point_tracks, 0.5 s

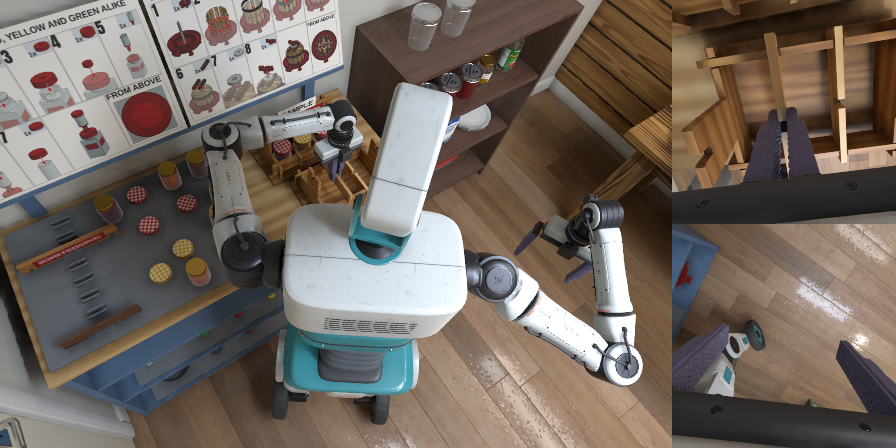R 538 103 1186, -8 47 88, 84 50 -20, 128. L -4 -145 1361, -8 48 88, 84 -44 31, 8. Base. Camera 2054, 8 -48 -88
0: (567.0, 242.5, 1.081)
1: (516.5, 248.0, 1.201)
2: (569.7, 277.8, 1.171)
10: (336.9, 149.1, 1.256)
11: (337.7, 172.1, 1.365)
12: (329.7, 176.0, 1.357)
base: (0.000, 0.000, 0.000)

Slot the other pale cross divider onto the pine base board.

0: (567.0, 242.5, 1.081)
1: (516.5, 248.0, 1.201)
2: (569.7, 277.9, 1.171)
10: (336.3, 151.2, 1.266)
11: (335.9, 174.4, 1.374)
12: (330.1, 177.1, 1.368)
